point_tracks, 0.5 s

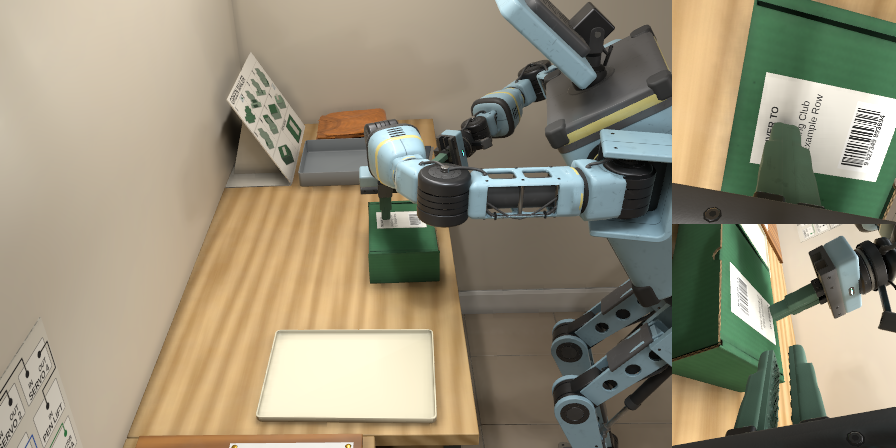R 232 -126 1866, -64 53 -55, -27 -83 -48, 10. L 116 -25 1776, 7 79 61, 100 -4 -6, 0. Base. Camera 970, -7 -87 -50
0: (456.9, 148.4, 1.933)
1: (431.1, 176.9, 1.874)
2: (428.6, 166.3, 1.859)
10: (383.2, 169.7, 1.703)
11: (389.2, 212.2, 1.775)
12: (380.6, 212.6, 1.777)
base: (0.000, 0.000, 0.000)

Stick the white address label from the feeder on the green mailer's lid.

0: (457.4, 137.7, 1.953)
1: (431.6, 165.5, 1.894)
2: (429.1, 154.9, 1.879)
10: (396.8, 173.8, 1.706)
11: (402.2, 216.1, 1.779)
12: (393.6, 216.5, 1.780)
